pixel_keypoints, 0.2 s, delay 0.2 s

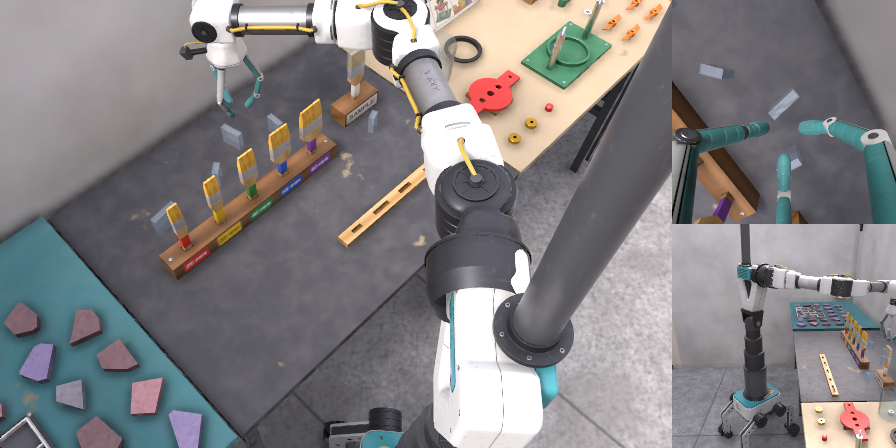R -229 -273 1425, 0 55 84, 29 -80 52, 38, tips 0 -25 200, 22 13 200, -22 13 200. Base. Camera 1188, 0 -54 -84

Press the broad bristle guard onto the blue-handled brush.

R387289527386355527402333524t500500500i500500500m500500500 B500500500
